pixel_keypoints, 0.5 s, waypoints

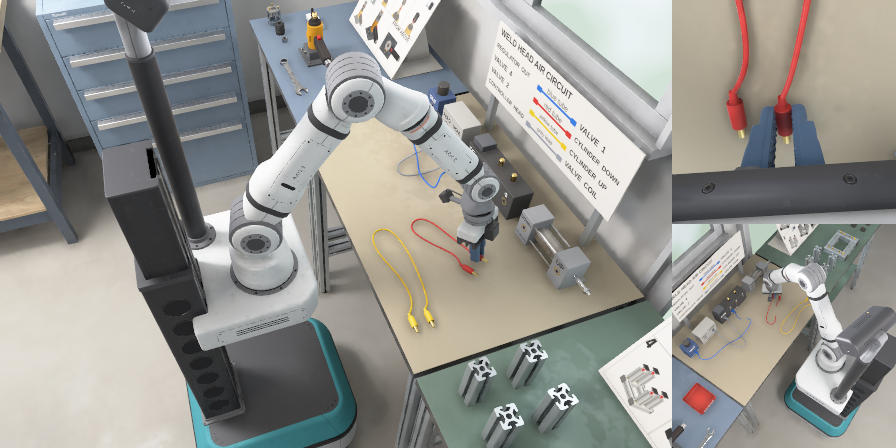R 340 72 1301, 16 73 67, 62 -60 51, 13. Base. Camera 1059, -1 -66 -76

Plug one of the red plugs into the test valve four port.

R643436498644494504643484502
